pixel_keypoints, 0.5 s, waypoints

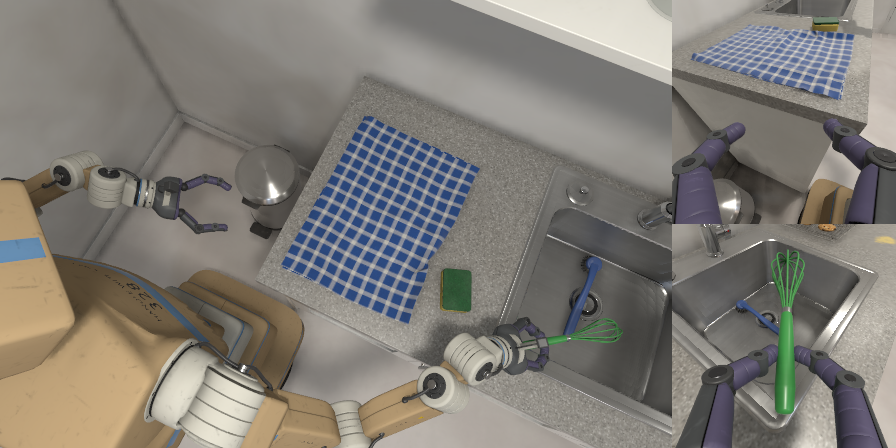R 418 240 914, 80 3 60, 18 94 -29, 9, tips 0 -11 145, 0 14 146. L -254 -39 1006, 88 15 46, -1 96 -29, 79, tips 0 48 146, 0 -47 147. Camera 1956, 1 -29 -96

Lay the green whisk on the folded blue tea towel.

R641648509666608517672621521t500518491i500473486 L331459500385506499389440501t500500500i500500500
